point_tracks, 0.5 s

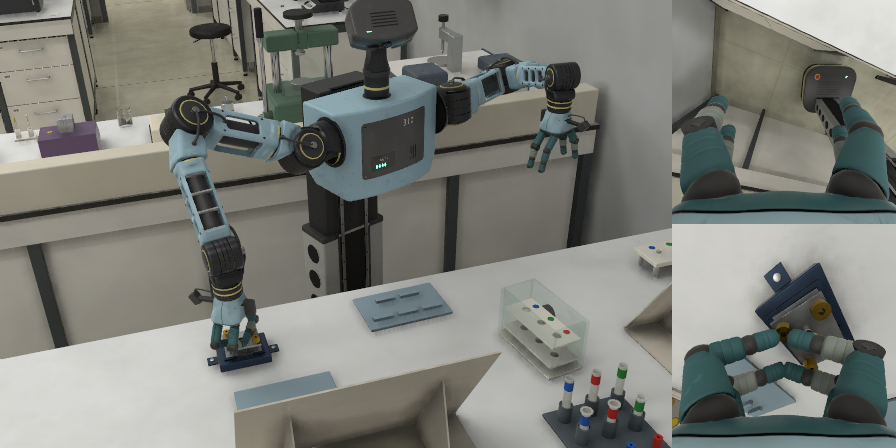R -205 256 1507, 7 88 47, 32 -47 83, 6, tips 19 -11 109, 19 11 109, -19 5 107, -19 -5 107. L 565 -170 1883, 4 88 48, -81 31 -50, 112, tips 19 66 131, 19 -66 131, -19 -66 131, -19 66 131. Base. Camera 988, -4 -88 -48
0: (228.7, 298.2, 1.450)
1: (234.1, 349.8, 1.496)
2: (239.3, 342.4, 1.517)
3: (0.019, -0.011, 0.109)
4: (0.019, 0.011, 0.109)
5: (-0.019, 0.005, 0.107)
6: (-0.019, -0.005, 0.107)
10: (557.2, 114.0, 1.825)
11: (535.3, 164.6, 1.850)
12: (568.5, 151.1, 1.916)
13: (0.019, 0.066, 0.131)
14: (0.019, -0.066, 0.131)
15: (-0.019, -0.066, 0.131)
16: (-0.019, 0.066, 0.131)
base: (0.000, 0.000, 0.000)

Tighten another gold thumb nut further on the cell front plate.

0: (226.9, 299.9, 1.447)
1: (231.7, 350.7, 1.496)
2: (238.2, 345.5, 1.510)
3: (0.019, 0.000, 0.100)
4: (0.019, -0.005, 0.095)
5: (-0.019, -0.007, 0.096)
6: (-0.019, 0.007, 0.096)
10: (557.2, 114.1, 1.825)
11: (535.3, 164.6, 1.850)
12: (568.5, 151.1, 1.916)
